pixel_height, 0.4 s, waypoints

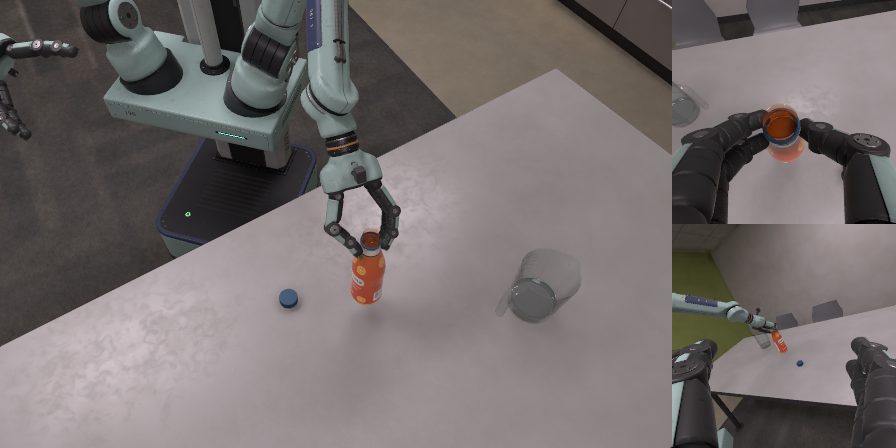R -564 695 778, 84 7 -53, -51 42 -75, 152, tips 0 -92 177, 15 90 178, -15 90 178. L 64 848 528, 26 72 -64, -92 0 -38, 31, tips 0 26 176, 15 -25 178, -15 -29 178. Camera 1085, 0 83 56, 100 0 0

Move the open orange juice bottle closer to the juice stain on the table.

R041088390500500500500 L360204237502496501486t500479492i500516494m500516495
